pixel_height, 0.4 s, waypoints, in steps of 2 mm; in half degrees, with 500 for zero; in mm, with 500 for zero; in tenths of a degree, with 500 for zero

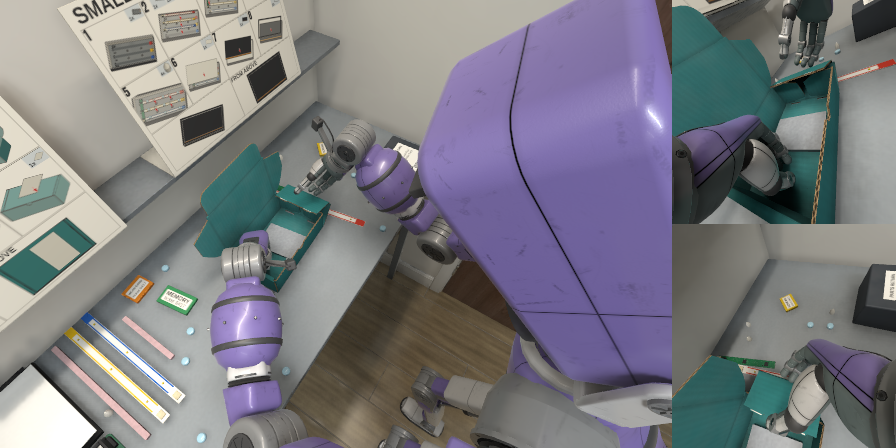R -76 670 561, -71 66 -24, 31 60 73, 57, tips 15 11 124, 21 83 125, 4 83 125, -12 84 122. L -168 753 395, 1 100 2, 19 1 -98, 11, tips 16 -35 124, 21 -62 126, 4 -60 125, -12 -61 122. Base. Camera 1620, 0 83 56, 100 0 0

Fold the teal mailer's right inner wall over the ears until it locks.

R297190470491509500501t500500500i500500500m500500500r500500500 L261270424498500501501t499502500i500502499m500500500r500500500 B500500500
